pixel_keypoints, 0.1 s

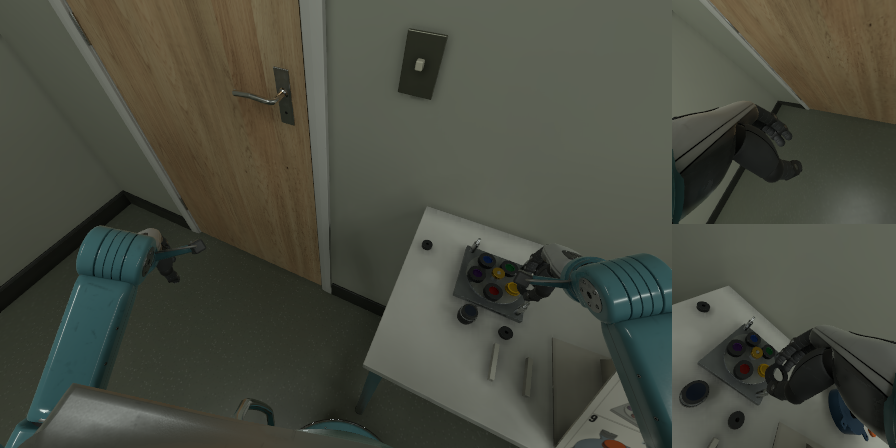R 356 113 556, -1 61 79, 46 -70 55, 27, tips 16 26 124, 24 68 125, 6 68 125. L -327 88 603, 0 62 79, 59 64 -50, 34, tips 15 -22 124, 24 -71 125, 7 -71 125. Base. Head 10 52. Camera 620, 0 -61 -79

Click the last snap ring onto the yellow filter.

R724534561685594561691578540t502525491i498487496m500487495 L304511500340581498331549503t500500500i500500500m500499500 B500500500
